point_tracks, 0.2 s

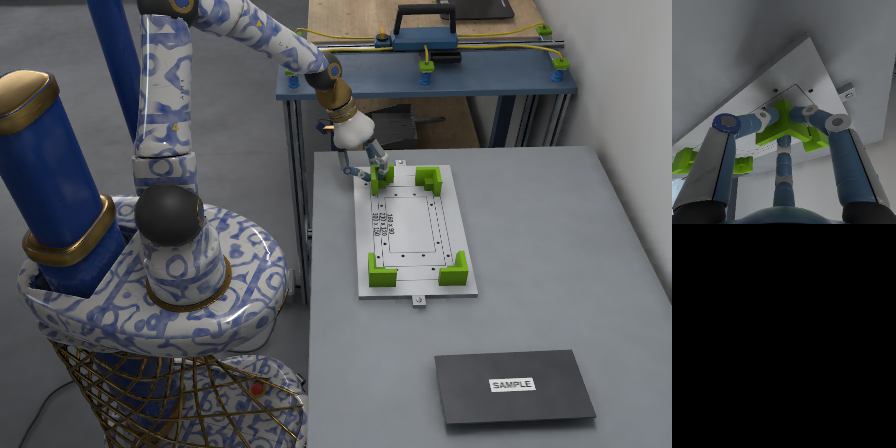R 81 -112 1297, 42 73 54, 85 -52 4, 16, tips 0 -15 145, 14 8 145, -15 8 146. Base. Camera 884, -2 -70 -71
0: (349.8, 125.6, 1.232)
1: (365.4, 175.4, 1.296)
2: (379.6, 166.7, 1.298)
3: (0.000, -0.015, 0.145)
4: (0.014, 0.008, 0.145)
5: (-0.015, 0.008, 0.146)
base: (0.000, 0.000, 0.000)

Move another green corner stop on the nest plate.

0: (350.3, 130.1, 1.240)
1: (368.5, 177.7, 1.304)
2: (376.9, 172.6, 1.305)
3: (0.000, -0.007, 0.142)
4: (0.002, 0.004, 0.140)
5: (-0.001, -0.001, 0.139)
